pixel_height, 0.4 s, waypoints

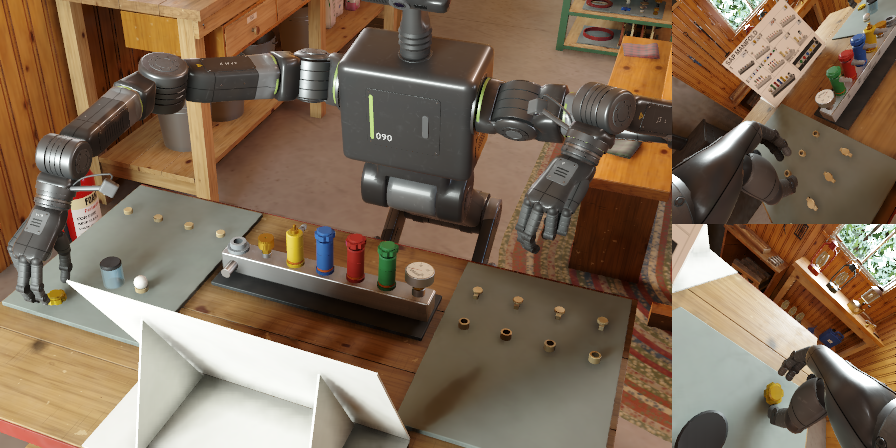R -482 859 1093, 0 100 0, -40 0 -92, 46, tips 15 16 124, 24 77 125, 6 77 125, -10 40 66, -21 39 60. L 321 733 1058, 0 100 0, 70 0 71, 29, tips 15 -25 124, 23 -68 125, 6 -69 125, -10 -40 66, -22 -39 60. Base. Camera 896, 0 56 83, 100 0 0

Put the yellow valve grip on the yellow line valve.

R054293022500506500501t500500500i500500500m500500500r500500500l500500500 L538237163500500500499t500500500m500500500r500500500l500500500 B500500500
